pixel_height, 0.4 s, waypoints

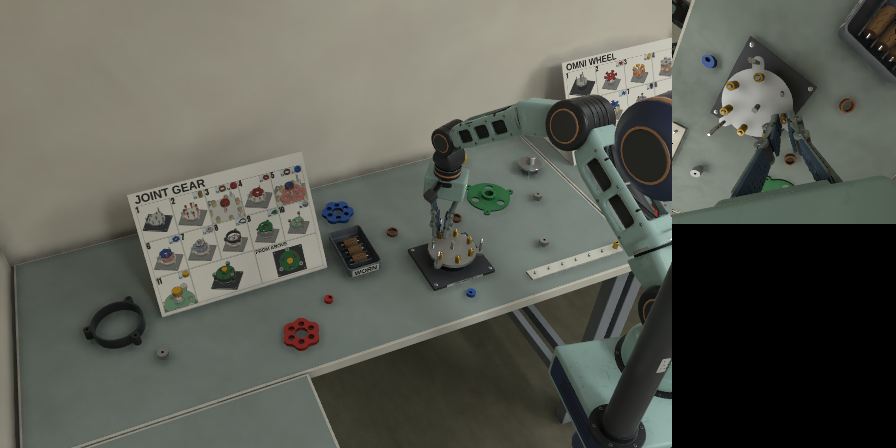R 237 1147 1241, 0 100 1, -95 0 32, 12. Base. Camera 1224, -2 67 74, 100 2 0

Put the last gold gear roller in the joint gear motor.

R440227080500500500515
